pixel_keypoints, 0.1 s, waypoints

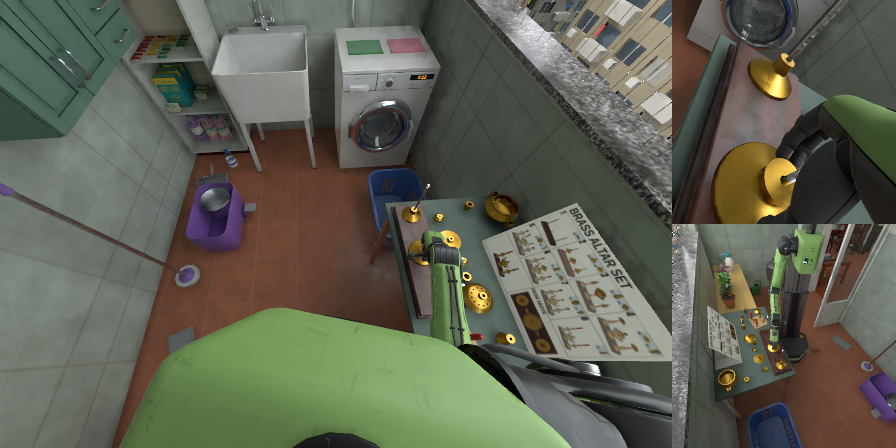R 330 97 831, 12 49 86, 26 -85 45, 55, tips 15 12 124, 23 81 125, 7 82 125, -10 40 66. Base. Camera 884, 0 -48 -88

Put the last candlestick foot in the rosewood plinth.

R597514489587552487589521494t500500500i501500500m500500500r500500499 B500500500
